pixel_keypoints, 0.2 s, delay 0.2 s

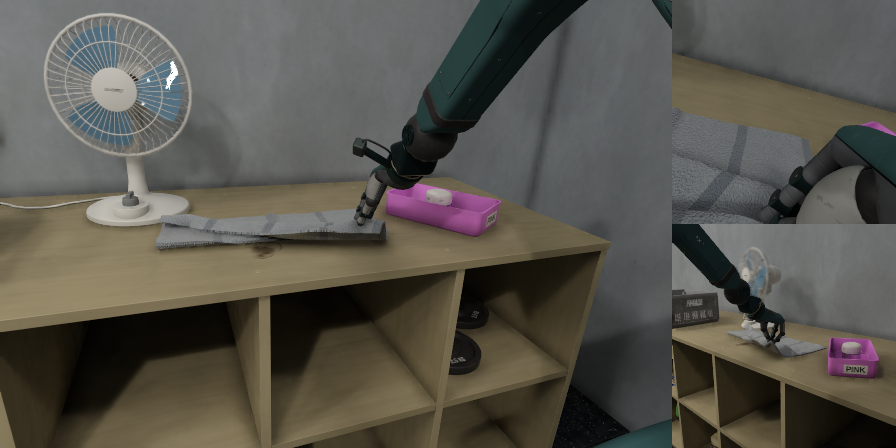R 49 -14 806, -41 81 41, 11 -41 91, 0, tips 14 39 125, 21 50 126, 3 51 125. Camera 993, 4 -94 -34

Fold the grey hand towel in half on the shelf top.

R553401503525486503525480503t505531485i497478489m501492496
